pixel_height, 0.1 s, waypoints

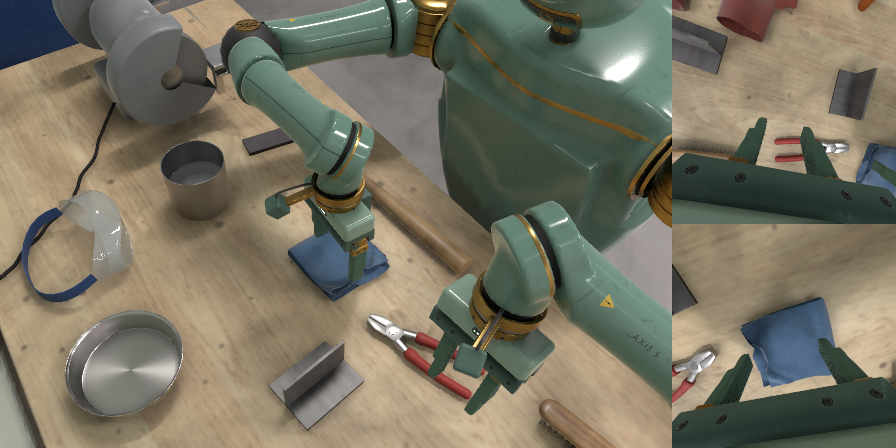R 2 703 522, 0 100 0, -53 0 85, 86. L 133 617 274, -21 96 -16, -65 -2 76, 45. Camera 747, 0 78 63, 100 0 0

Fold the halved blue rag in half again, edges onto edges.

R338259044499507500499 L456383130
